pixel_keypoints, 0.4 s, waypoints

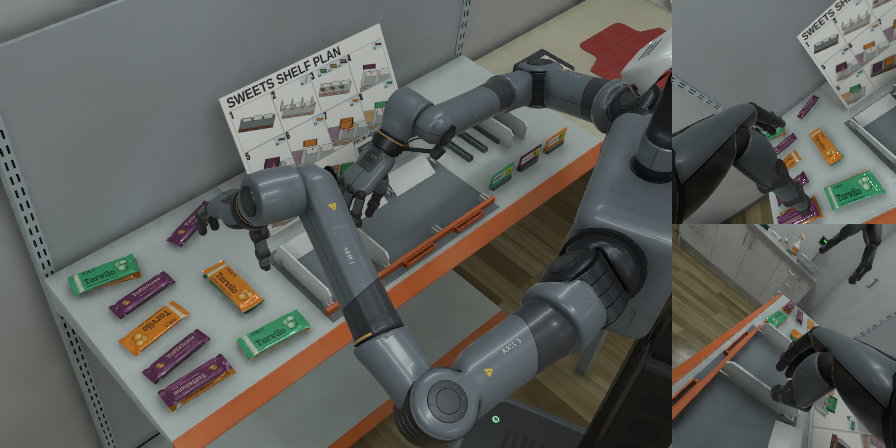R 52 -17 1527, -9 73 68, -72 42 -56, 21, tips 17 28 123, 25 65 125, 6 65 125, -13 40 67. L -151 27 1263, -4 68 73, 66 56 -50, 96, tips 17 13 122, 29 -106 123, 6 -107 125, -18 -107 121. Base. Camera 1194, 3 -69 -73

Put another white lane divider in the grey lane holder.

R533411497532478497519489499t500499500i500500500m500500500r500500500 L402444500 B499500500
